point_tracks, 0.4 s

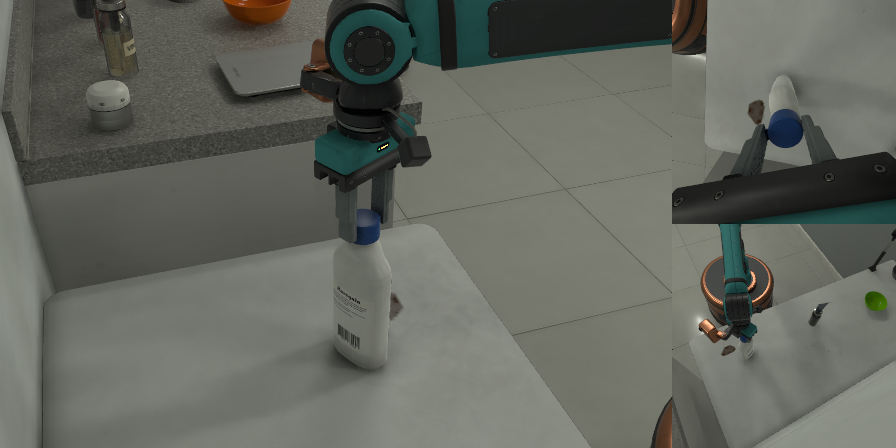R 32 -4 856, 0 81 58, -71 41 -57, 43. Camera 1459, 0 -81 -59
0: (365.3, 126.7, 0.786)
1: (381.4, 208.5, 0.874)
2: (343.7, 231.1, 0.838)

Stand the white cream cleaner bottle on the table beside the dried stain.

0: (346.3, 139.8, 0.772)
1: (376.9, 208.1, 0.867)
2: (345.8, 235.0, 0.844)
